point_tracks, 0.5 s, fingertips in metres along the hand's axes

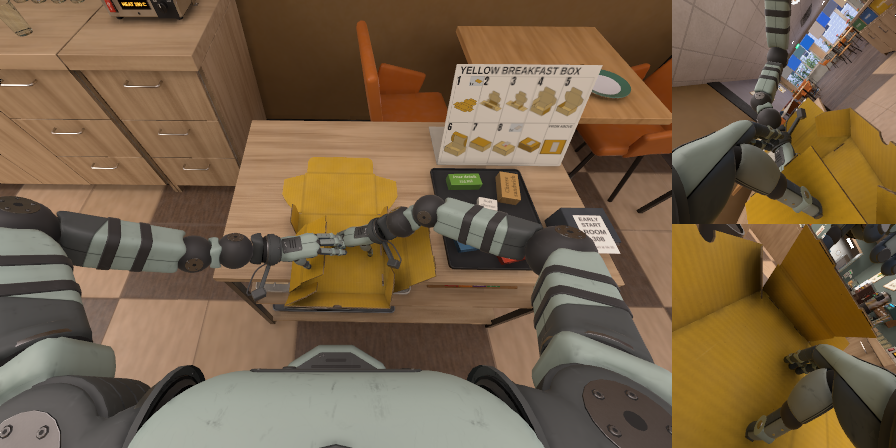R 47 77 780, -3 49 87, -99 -15 5, 81, tips 13 -9 103, 18 89 104, 3 90 106, -10 90 102. L -26 80 642, 52 33 79, -83 42 37, 81, tips 12 10 103, 18 -89 104, 3 -89 105, -11 -90 102. Base. Head 0 60. Camera 1467, 0 -50 -87
0: (355.8, 230.7, 0.676)
1: (369.5, 253.1, 0.778)
2: (334.2, 247.6, 0.783)
3 thumb: (0.013, -0.009, 0.103)
4 index: (0.018, 0.089, 0.104)
5 middle: (0.003, 0.090, 0.106)
6 ring: (-0.010, 0.090, 0.102)
10: (290.6, 243.6, 0.547)
11: (306.8, 265.5, 0.660)
12: (342.0, 249.2, 0.624)
13 thumb: (0.012, 0.010, 0.103)
14 index: (0.018, -0.089, 0.104)
15 middle: (0.003, -0.089, 0.105)
16 ring: (-0.011, -0.090, 0.102)
base: (0.000, 0.000, 0.000)
head: (0.000, 1.046)

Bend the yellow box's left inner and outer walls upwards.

0: (355.2, 232.5, 0.685)
1: (370.1, 254.9, 0.785)
2: (335.2, 249.5, 0.793)
3 thumb: (0.013, -0.005, 0.103)
5 middle: (0.000, 0.090, 0.106)
6 ring: (-0.011, 0.090, 0.102)
10: (231.2, 243.2, 0.522)
11: (266.7, 263.4, 0.633)
12: (296.0, 244.5, 0.585)
13 thumb: (0.012, 0.009, 0.104)
base: (0.000, 0.000, -0.001)
